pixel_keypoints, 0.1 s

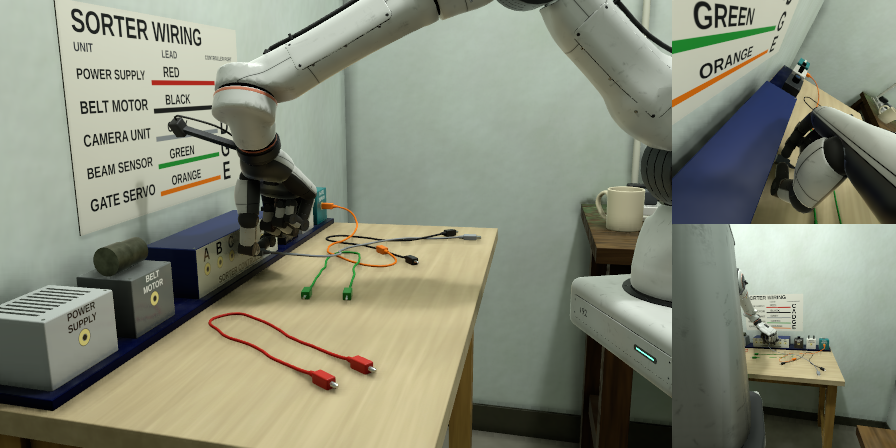R -127 53 1057, -10 98 19, 32 -15 93, 2, tips 25 49 154, 26 82 157, 9 64 89, -15 61 79, -31 59 72. Base. Camera 303, -3 -98 -20

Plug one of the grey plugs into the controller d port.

R426439502418547504423544500t502514493i502485492m500499500r500501499l501500501 B500500500
